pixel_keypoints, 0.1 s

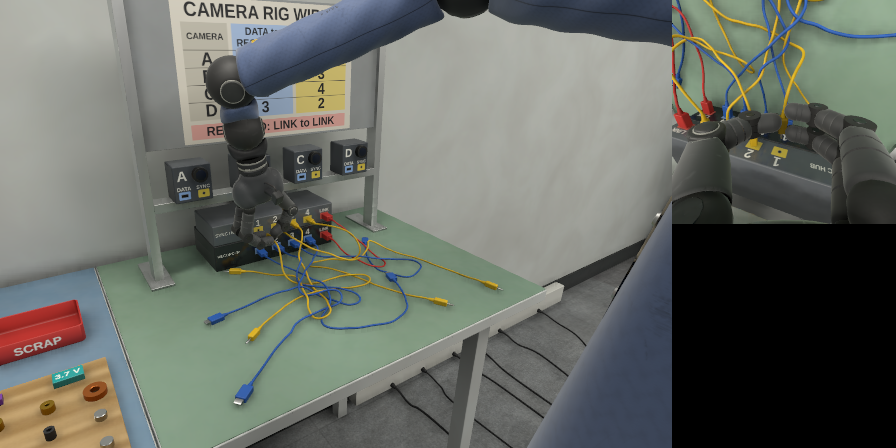R -148 33 994, 10 80 59, -79 43 -44, 3, tips 0 -14 159, 15 10 161, -15 13 161. Base. Camera 1296, 2 -93 -38

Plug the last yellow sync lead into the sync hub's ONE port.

R423452502436517500431521503t500517489i500487492m500485492 B500500500
